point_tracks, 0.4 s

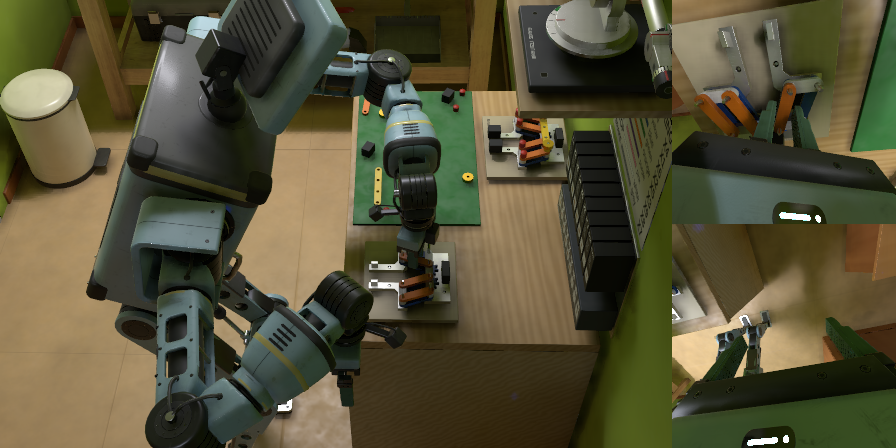R 23 252 1543, 5 64 76, -5 77 -64, 110. L 170 71 1903, 5 64 76, 39 -72 58, 23. Base. Camera 1563, -5 -64 -76
0: (345.1, 330.2, 1.452)
1: (349.7, 336.7, 1.585)
2: (346.4, 402.2, 1.502)
10: (415.7, 219.9, 1.811)
11: (418.2, 248.9, 1.915)
12: (411.3, 263.7, 1.890)
base: (0.000, 0.000, 0.000)

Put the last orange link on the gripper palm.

10: (413.0, 194.3, 1.798)
11: (416.4, 225.2, 1.901)
12: (408.0, 239.3, 1.878)
